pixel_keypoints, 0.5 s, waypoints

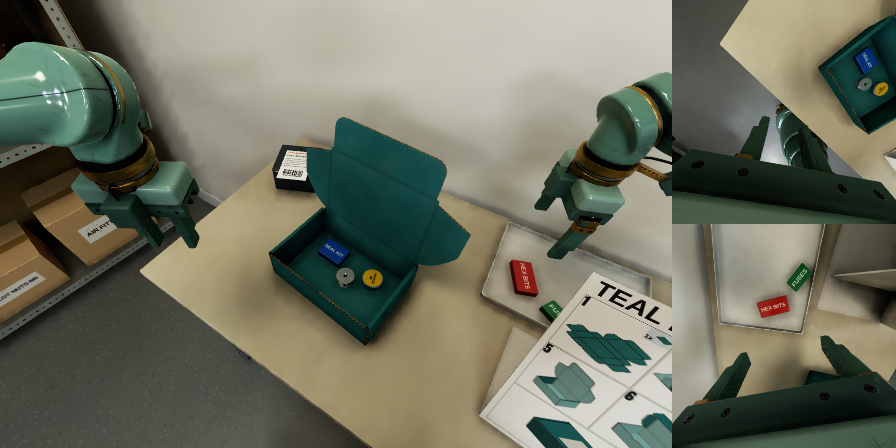R 365 4 528, 0 64 77, -21 75 -63, 98. L -227 19 434, -1 62 78, 100 3 -2, 40. Base. Head 0 50. Camera 607, 0 -64 -77

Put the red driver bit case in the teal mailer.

R730504728691526681703597705 L294423500 B500500500
